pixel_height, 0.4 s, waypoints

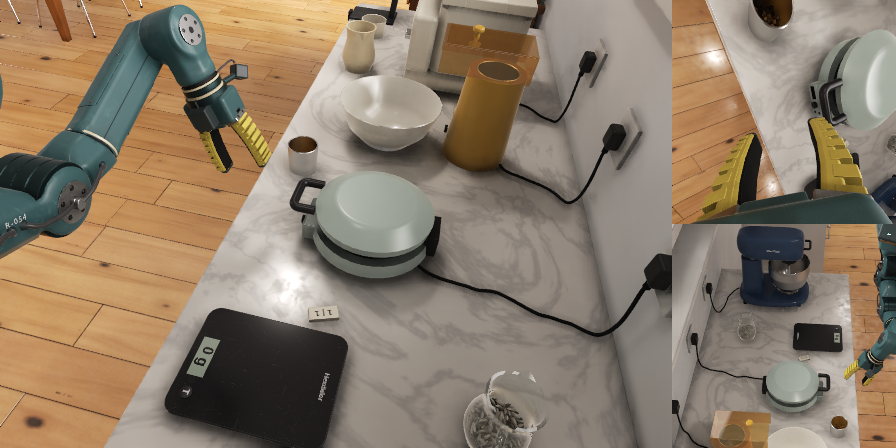R -131 506 650, 38 92 -10, 89 -39 -23, 61. Base. Camera 622, 4 70 71, 100 -6 0

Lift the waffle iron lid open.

R256170106492499467487 B500500500
